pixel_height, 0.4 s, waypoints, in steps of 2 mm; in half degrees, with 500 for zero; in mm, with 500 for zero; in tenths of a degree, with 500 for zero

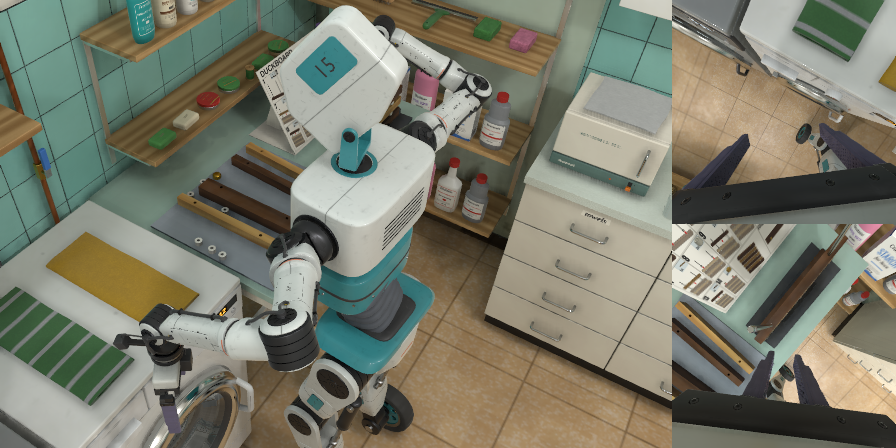R 169 1192 1703, 0 100 6, 100 0 1, 35. L -277 1307 771, 0 100 -1, -9 1 100, 128. Base. Camera 2254, 3 71 71, 100 -5 0

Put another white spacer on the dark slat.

R335126516511445504500 L176397473 B500500500
